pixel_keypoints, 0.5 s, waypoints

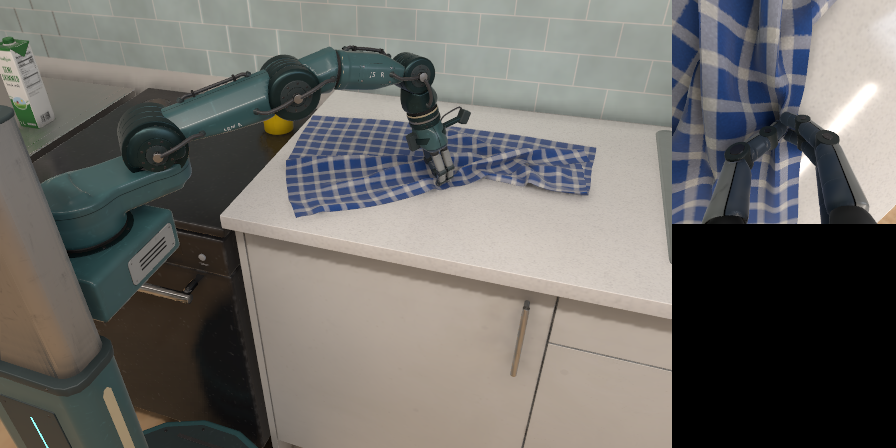R 209 -92 1183, 33 79 52, 36 41 -84, 0, tips 0 -4 122, 10 3 123, -10 4 122. Camera 699, -4 -81 -58

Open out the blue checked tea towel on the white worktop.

R593309444604385459608392459t500514493i500488494m500491496
